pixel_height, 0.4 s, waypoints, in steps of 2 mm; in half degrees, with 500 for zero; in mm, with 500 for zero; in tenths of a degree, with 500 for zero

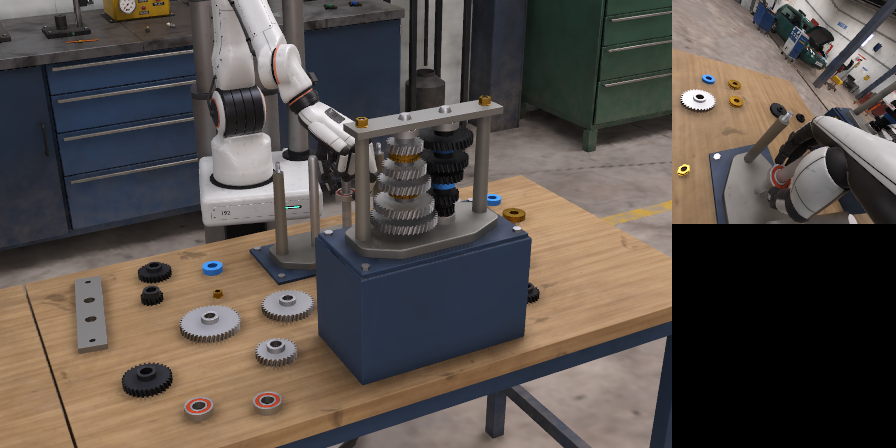R 4 733 1736, 0 100 0, 91 0 -41, 38, tips 22 36 176, 34 95 178, 9 96 178, -14 61 79, -31 60 72. Base. Camera 1676, -1 43 91, 100 2 0

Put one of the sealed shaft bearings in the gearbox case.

R345188471501501500485t499517496i498492498m500491497r500500500l501499500 B500500500
